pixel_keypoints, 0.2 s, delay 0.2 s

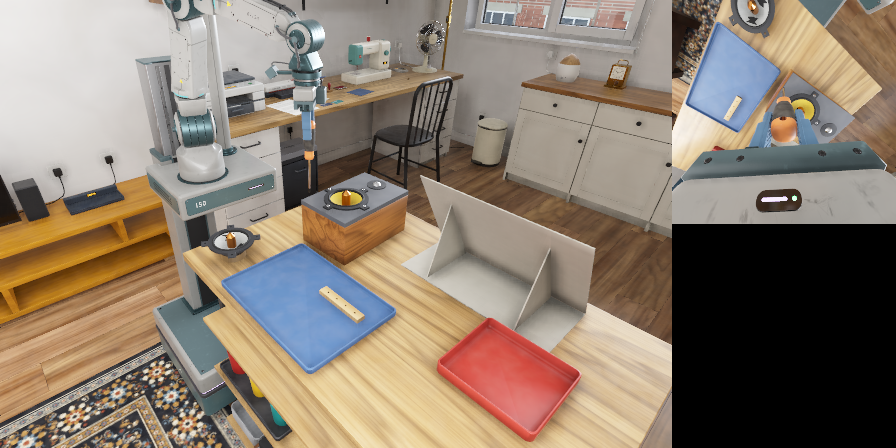R -70 -233 1059, 0 85 53, 12 -52 84, 31. Base. Camera 718, 0 -85 -53

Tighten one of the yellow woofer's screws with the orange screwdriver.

R504278537508352541501345529 B500500500
